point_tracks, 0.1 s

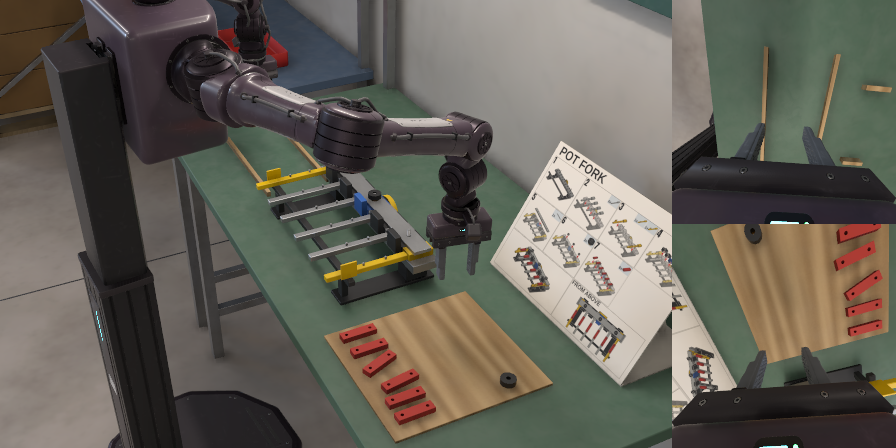R 227 87 1601, 2 83 55, -97 14 -17, 49. L -205 -308 2183, 2 83 55, 91 -25 34, 54. Base. Camera 1084, -3 -84 -55
0: (458.8, 215.5, 1.534)
1: (472.2, 266.0, 1.607)
2: (437.5, 271.4, 1.595)
10: (252.1, 60.1, 2.117)
11: (269.0, 101.0, 2.195)
12: (242.1, 106.6, 2.170)
base: (0.000, 0.000, 0.000)

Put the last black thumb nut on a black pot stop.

0: (473.9, 230.2, 1.493)
1: (485.5, 279.2, 1.571)
2: (453.7, 289.7, 1.547)
10: (252.2, 60.1, 2.116)
11: (269.0, 101.0, 2.195)
12: (242.2, 106.7, 2.170)
